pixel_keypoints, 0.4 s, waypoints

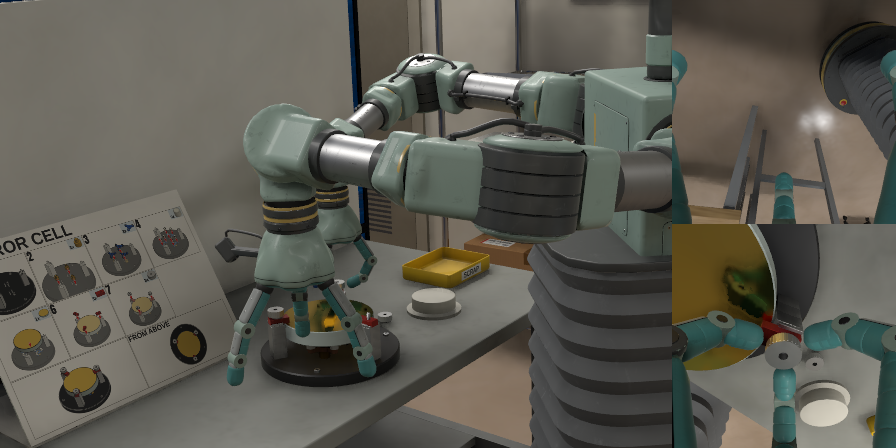R 3 111 1662, 6 96 27, 32 -27 91, 33, tips 0 -25 133, 21 12 132, -21 13 132. L -39 146 1090, 6 96 27, -2 -27 96, 142, tips 0 82 147, 71 -41 147, -71 -41 147. Base. Camera 647, -6 -96 -27

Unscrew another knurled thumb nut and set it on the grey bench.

R497495500485599512517593488t500500500i500500500m500500499 L457541500 B500500500
